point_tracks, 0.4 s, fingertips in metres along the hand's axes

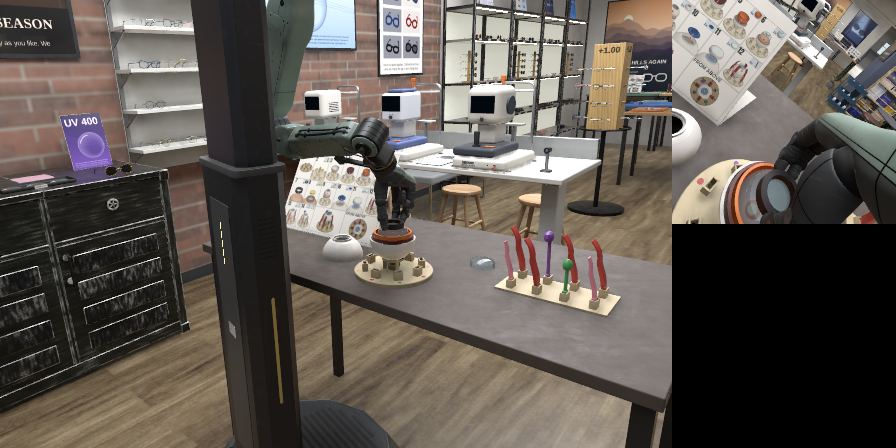R 147 -12 1283, 5 95 30, 61 -27 75, 49, tips 19 18 149, 31 85 150, 9 87 150, -14 51 67. Base. Camera 1314, -4 -96 -29
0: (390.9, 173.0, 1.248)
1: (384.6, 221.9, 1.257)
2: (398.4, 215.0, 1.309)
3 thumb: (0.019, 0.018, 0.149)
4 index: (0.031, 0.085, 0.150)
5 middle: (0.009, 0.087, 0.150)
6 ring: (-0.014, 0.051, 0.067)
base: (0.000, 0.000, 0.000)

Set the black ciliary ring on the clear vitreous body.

0: (390.9, 174.5, 1.249)
1: (386.1, 222.6, 1.264)
2: (397.1, 217.1, 1.305)
3 thumb: (0.020, 0.032, 0.147)
4 index: (0.030, 0.079, 0.149)
5 middle: (0.008, 0.079, 0.148)
base: (0.000, 0.000, 0.001)
